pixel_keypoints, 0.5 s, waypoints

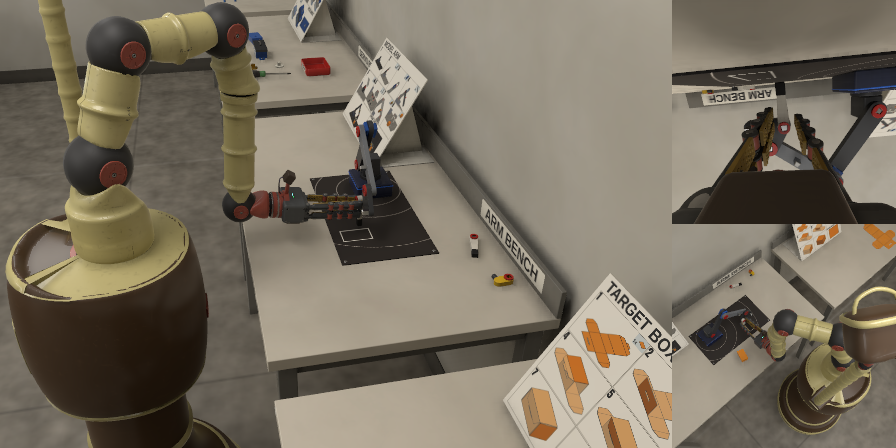R 38 -49 1633, 97 -2 25, -22 -56 80, 33. Base. Camera 901, 0 -85 -53

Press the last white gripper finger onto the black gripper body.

R465470499514477501510462497
